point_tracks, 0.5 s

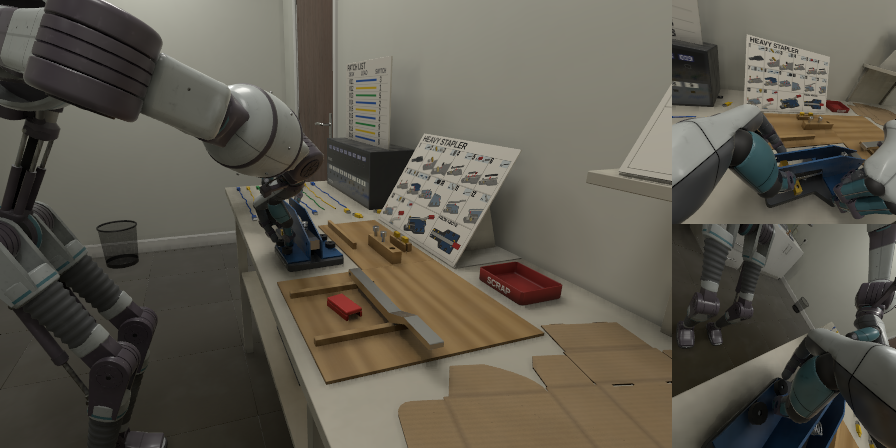R -136 35 1039, 18 87 46, -71 -21 67, 18, tips 21 31 153, 23 85 155, 9 54 93. L -137 -66 1164, 21 88 -43, -95 9 -29, 17, tips 21 -32 153, 23 -84 154, 9 -55 93. Camera 385, 0 -96 -30
0: (267.6, 193.5, 0.984)
1: (284.9, 239.0, 1.026)
2: (275.2, 235.4, 1.052)
3: (0.021, 0.031, 0.153)
4: (0.023, 0.085, 0.155)
5: (0.009, 0.054, 0.093)
10: (278.8, 163.6, 1.216)
11: (278.9, 199.5, 1.159)
12: (292.2, 198.5, 1.170)
13: (0.021, -0.032, 0.153)
14: (0.023, -0.084, 0.154)
15: (0.009, -0.055, 0.093)

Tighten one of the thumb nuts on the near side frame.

0: (267.6, 193.4, 0.984)
1: (283.7, 238.5, 1.029)
2: (276.3, 235.8, 1.049)
3: (0.021, 0.038, 0.153)
4: (0.024, 0.078, 0.155)
10: (278.8, 163.5, 1.216)
11: (278.8, 199.5, 1.159)
12: (292.2, 198.5, 1.170)
13: (0.021, -0.031, 0.153)
